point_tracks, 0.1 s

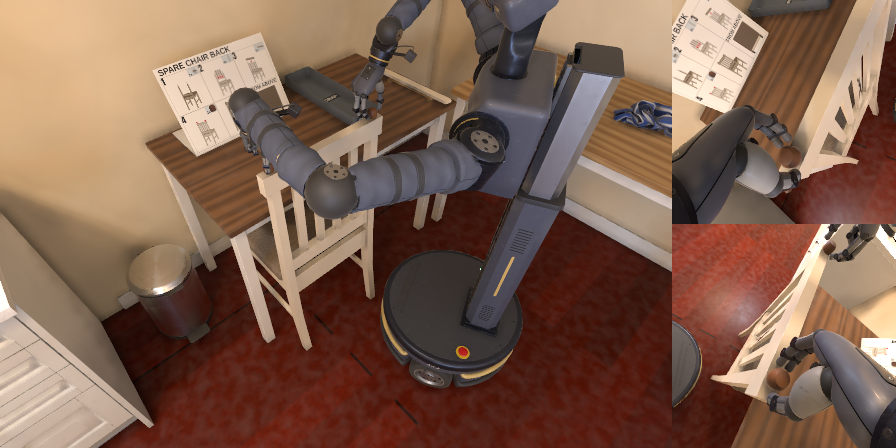R 109 -342 1219, 19 57 80, -77 59 -24, 37, tips 15 21 124, 24 72 125, 6 73 125, -10 40 66, -21 39 59. L -178 -156 1056, 5 81 59, 12 58 -80, 37, tips 15 -21 125, 24 -73 126, 7 -73 125, -10 -40 66, -21 -39 60. Base. Camera 1641, -2 -67 -74
0: (366.1, 75.1, 1.123)
1: (378.1, 104.5, 1.226)
2: (363.9, 114.4, 1.213)
3: (0.015, 0.021, 0.124)
4: (0.024, 0.072, 0.125)
5: (0.006, 0.073, 0.125)
6: (-0.010, 0.040, 0.066)
7: (-0.021, 0.039, 0.059)
10: (259.5, 119.2, 0.985)
11: (266.6, 168.4, 1.033)
12: (267.0, 158.2, 1.079)
13: (0.015, -0.021, 0.125)
14: (0.024, -0.073, 0.126)
15: (0.007, -0.073, 0.125)
16: (-0.010, -0.040, 0.066)
17: (-0.021, -0.039, 0.060)
base: (0.000, 0.000, 0.000)

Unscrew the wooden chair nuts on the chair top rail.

0: (364.5, 73.6, 1.129)
1: (380.2, 106.4, 1.218)
2: (362.1, 112.5, 1.219)
3: (0.015, 0.020, 0.124)
10: (263.8, 119.2, 0.985)
11: (262.4, 168.2, 1.034)
12: (271.6, 158.3, 1.079)
16: (-0.010, -0.041, 0.065)
